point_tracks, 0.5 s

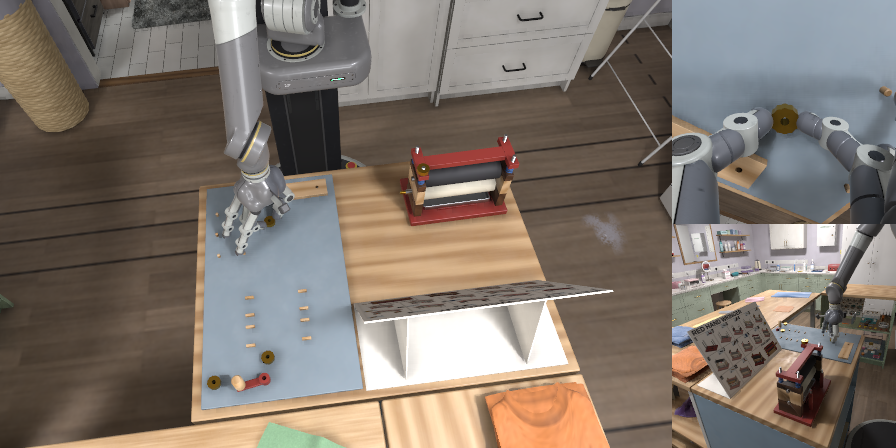R -162 -14 1229, 4 54 84, -79 53 -30, 21, tips 0 -22 175, 30 102 173, 0 22 177, -30 103 173. Base. Camera 1055, -4 -54 -84
0: (259.8, 187.3, 1.129)
1: (275.1, 212.8, 1.235)
2: (261.0, 221.6, 1.223)
3: (0.000, -0.022, 0.175)
4: (0.030, 0.102, 0.173)
5: (0.000, 0.022, 0.177)
6: (-0.030, 0.103, 0.173)
base: (0.000, 0.000, 0.000)

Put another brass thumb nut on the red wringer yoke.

0: (287.0, 159.2, 1.071)
1: (297.0, 189.2, 1.177)
2: (289.2, 196.2, 1.167)
3: (0.000, -0.010, 0.170)
4: (0.030, 0.099, 0.175)
5: (0.000, 0.002, 0.169)
6: (-0.030, 0.094, 0.176)
